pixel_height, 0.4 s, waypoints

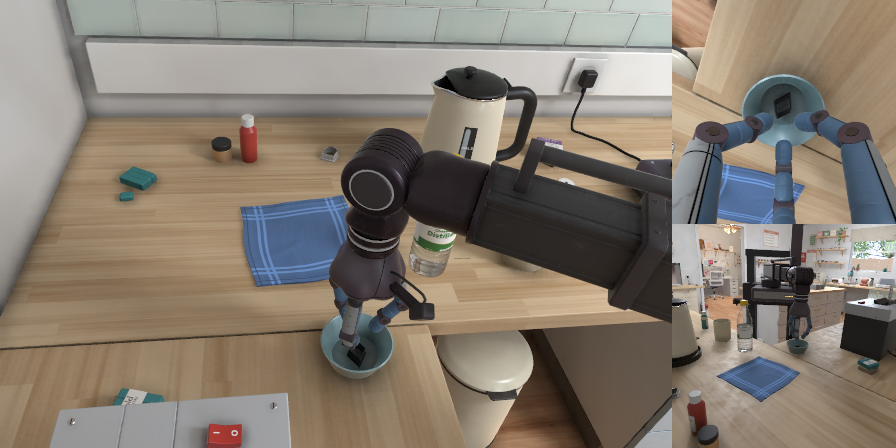R 70 551 435, 0 100 0, -99 0 -14, 26, tips 0 -21 146, 18 10 146, -18 10 147. Camera 623, 5 66 75, 100 -7 0

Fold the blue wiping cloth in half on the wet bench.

R307251073507518503504t500498500i502501500m498501500
